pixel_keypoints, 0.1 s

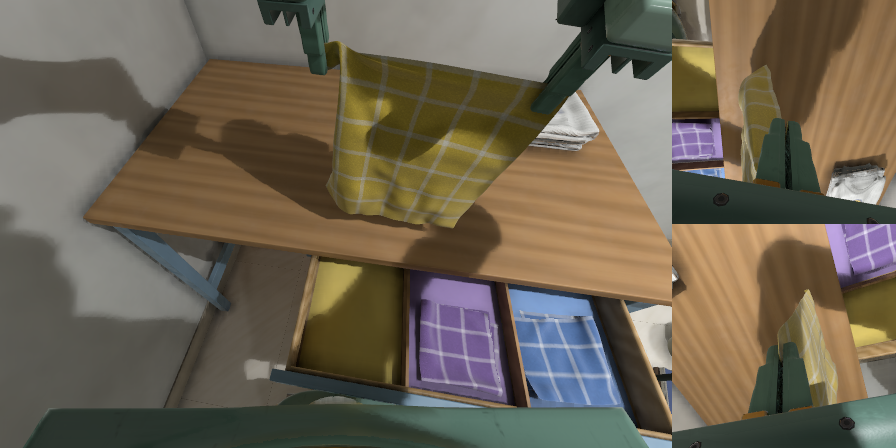R 226 -136 292, 2 36 93, -29 90 -34, 2. L -20 -199 330, 10 37 92, 29 -90 33, 2. Base. Head 0 57. Camera 1275, 0 -54 -84

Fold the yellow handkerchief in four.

R840113488711298490711316495 L458096495483243495479258499 B500500500
